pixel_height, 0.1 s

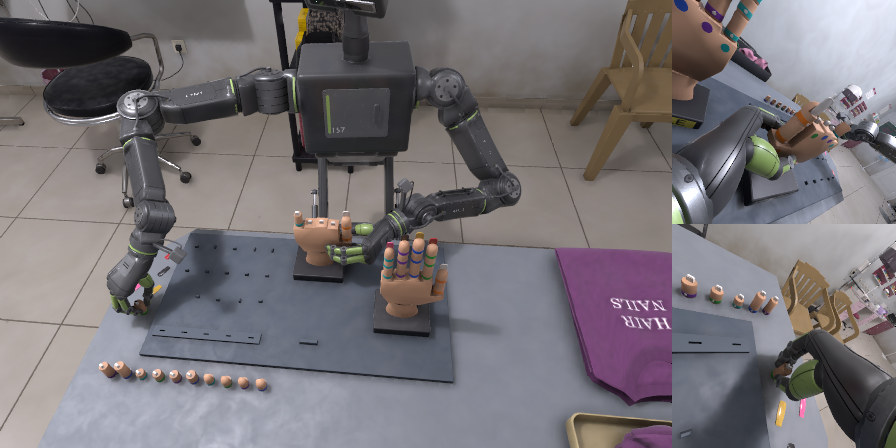R -474 842 510, -6 100 -5, -66 -8 -75, 9, tips 15 35 123, 24 58 124, 6 61 125, -10 43 56, -22 42 51. L -36 769 619, -98 15 11, 11 1 99, 22, tips 15 -28 124, 24 -65 125, 7 -65 125, -11 -43 56, -22 -41 51. Base. Camera 871, -3 75 66, 100 4 0

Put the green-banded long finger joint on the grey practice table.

R140304030500500500491t501506498i499496499m500495499r500500500l500500500 L332243100500500500485t499471489i498517494m498515493r500500500l500500500 B500500500
